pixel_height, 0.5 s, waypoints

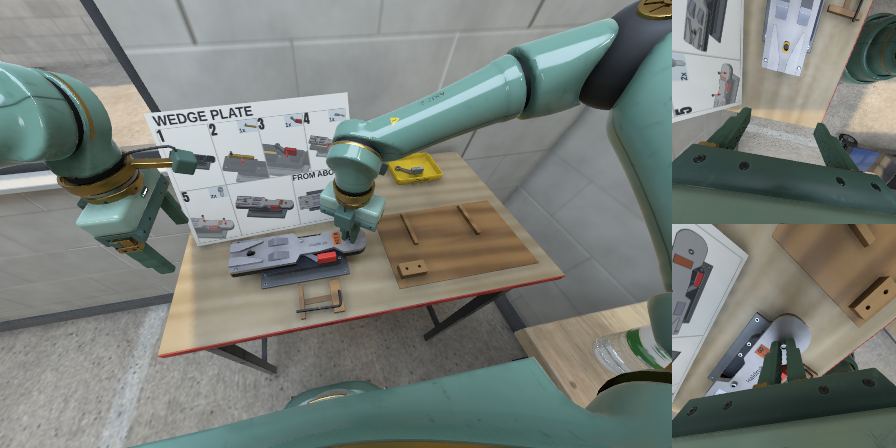R 30 400 281, 0 100 0, 90 0 -43, 8. L -271 310 207, 0 100 0, 18 0 -98, 88. Base. Head -10 52. Camera 481, 0 79 62, 100 0 0

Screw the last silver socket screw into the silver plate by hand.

R349234080500637499492 L172240171 B500500500 E500499
